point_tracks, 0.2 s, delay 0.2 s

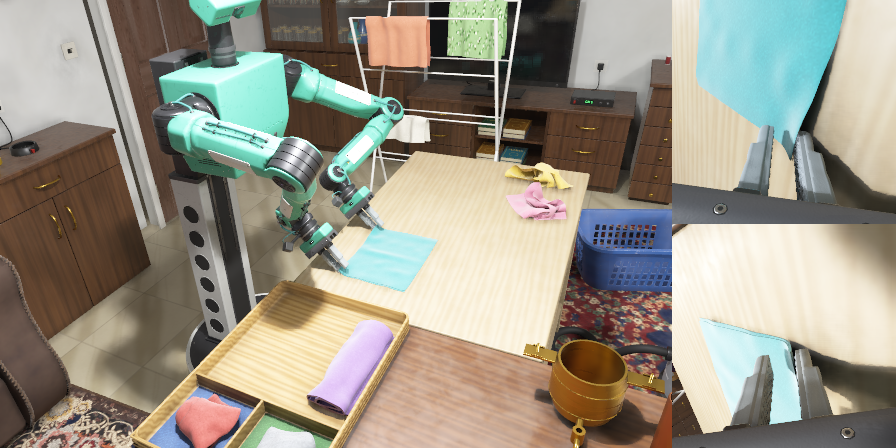R 14 119 1508, 67 74 4, -57 48 67, 19. L 132 2 1693, 68 73 4, -57 49 66, 18. Base. Camera 1668, -7 -86 -51
0: (311.7, 233.7, 1.503)
1: (344.1, 261.8, 1.495)
2: (336.1, 267.7, 1.521)
10: (350.7, 196.3, 1.688)
11: (372.6, 226.6, 1.705)
12: (379.8, 220.9, 1.680)
base: (0.000, 0.000, 0.000)

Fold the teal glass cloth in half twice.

0: (309.9, 229.9, 1.493)
1: (342.2, 258.7, 1.490)
2: (332.0, 265.0, 1.521)
10: (349.4, 191.7, 1.682)
11: (368.5, 223.6, 1.708)
12: (378.0, 217.3, 1.677)
